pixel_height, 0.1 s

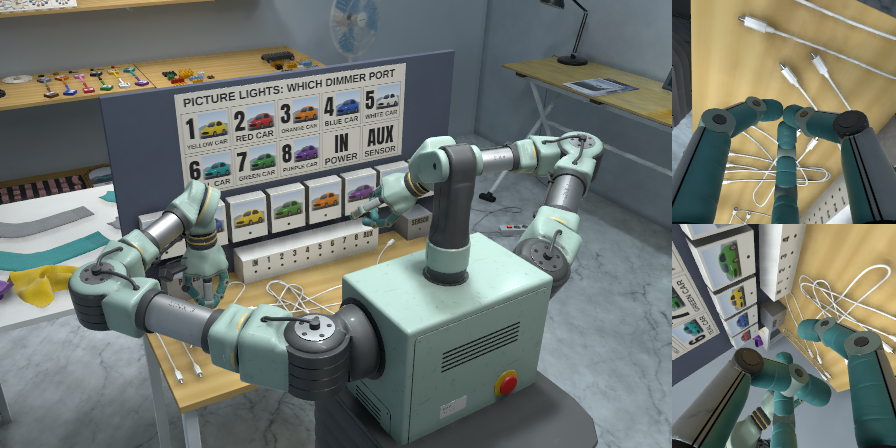R 60 695 1359, -71 63 33, 7 53 -85, 33, tips 0 28 102, 19 11 147, -19 11 147. L -262 804 1153, 0 100 1, -97 0 24, 5, tips 0 8 143, 11 -3 145, -11 -3 145. Base. Camera 924, 0 47 88, 100 0 0

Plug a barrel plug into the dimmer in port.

R361213230500500500501t500500500i500500500m500500500 L208287163499513500495t500501502i496499500m504499500
